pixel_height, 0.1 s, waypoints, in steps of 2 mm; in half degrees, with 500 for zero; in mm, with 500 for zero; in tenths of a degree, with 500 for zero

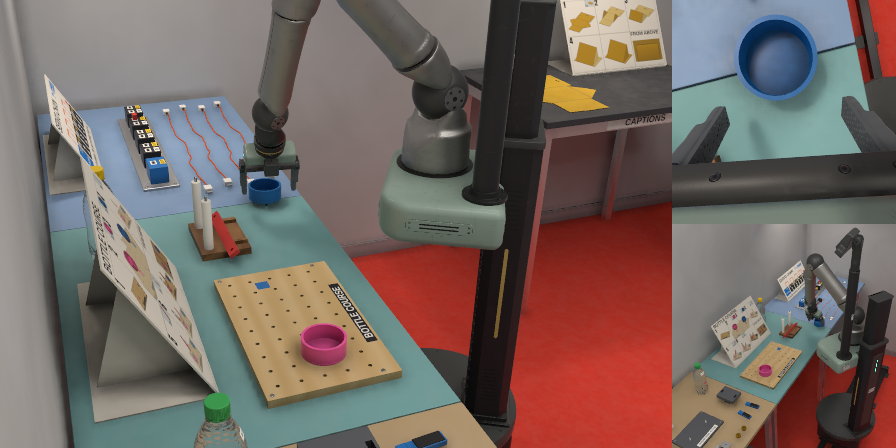R -146 763 1658, -7 93 37, 98 -1 19, 102. Base. Camera 1546, 1 46 89, 100 -1 0

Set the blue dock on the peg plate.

R267183392491500499500 B500500501
